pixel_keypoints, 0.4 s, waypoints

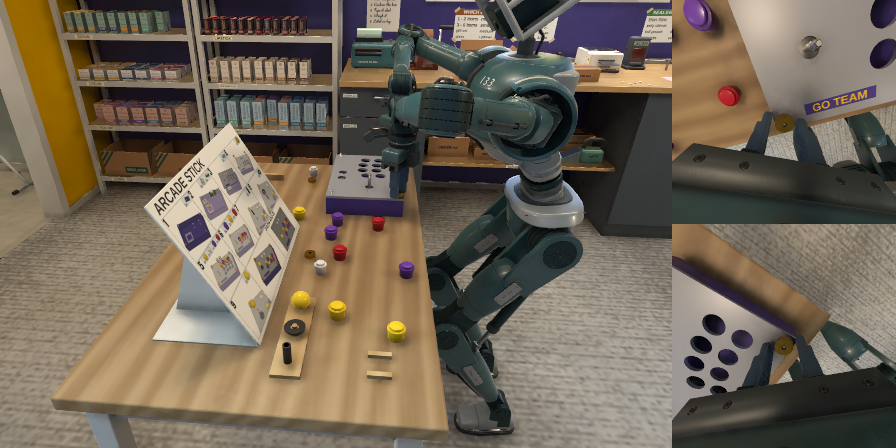R 185 -220 1413, 0 87 49, 77 -32 56, 33. L 159 -86 1177, 0 87 49, 58 -40 71, 33. Base. Camera 572, 0 -87 -49

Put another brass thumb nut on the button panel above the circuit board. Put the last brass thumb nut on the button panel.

R553323488547387482555377495 L549374458550436466544451453 B500500500
